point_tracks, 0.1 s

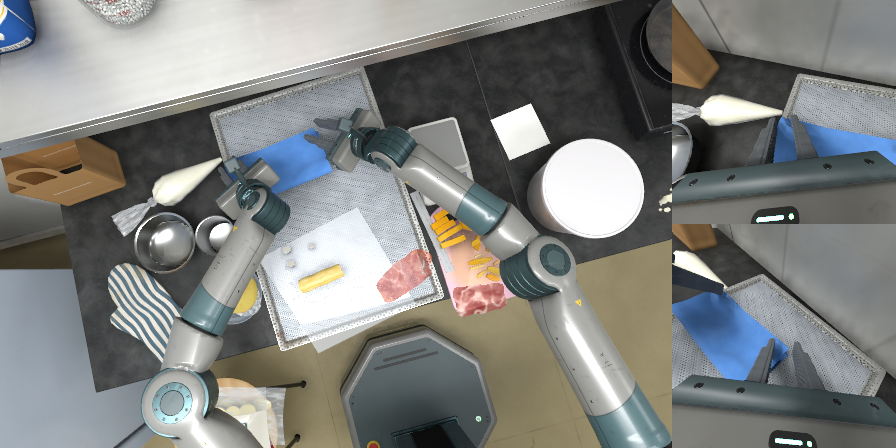R -50 -220 954, -62 -31 72, 52 -85 9, 33. L -248 -133 941, -46 -43 78, 73 -68 6, 27. Camera 965, -1 -11 -99
0: (346.5, 137.9, 0.868)
1: (308.2, 139.5, 0.952)
2: (319.9, 120.9, 0.957)
10: (243.6, 184.2, 0.848)
11: (236.4, 159.3, 0.943)
12: (221.3, 172.7, 0.940)

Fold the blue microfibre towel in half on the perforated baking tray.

0: (351.9, 135.2, 0.831)
1: (311.5, 137.2, 0.915)
2: (323.7, 117.7, 0.920)
10: (243.1, 184.0, 0.811)
11: (235.7, 158.1, 0.906)
12: (220.0, 172.0, 0.903)
